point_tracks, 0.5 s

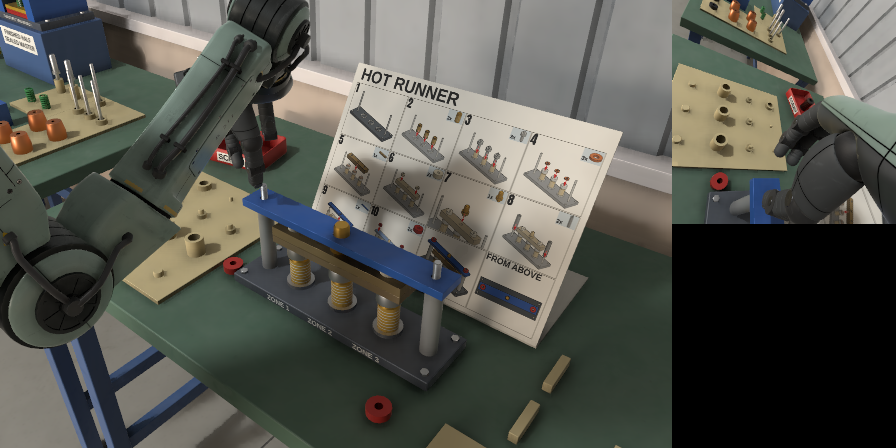R -122 -83 856, 4 83 56, -35 -51 79, 43, tips 20 25 148, 30 87 150, 8 88 150, -13 49 79. Base. Camera 597, -1 -83 -56
0: (237.6, 82.8, 0.790)
1: (254.2, 174.1, 0.831)
2: (243.7, 154.8, 0.881)
3: (0.020, 0.025, 0.148)
4: (0.030, 0.087, 0.150)
5: (0.008, 0.088, 0.150)
6: (-0.013, 0.049, 0.079)
base: (0.000, 0.000, 0.000)

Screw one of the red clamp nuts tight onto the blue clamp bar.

0: (197.9, 94.0, 0.816)
1: (218.5, 183.9, 0.848)
2: (225.1, 161.1, 0.910)
3: (0.020, 0.021, 0.148)
4: (0.030, 0.092, 0.150)
5: (0.008, 0.092, 0.150)
6: (-0.013, 0.049, 0.080)
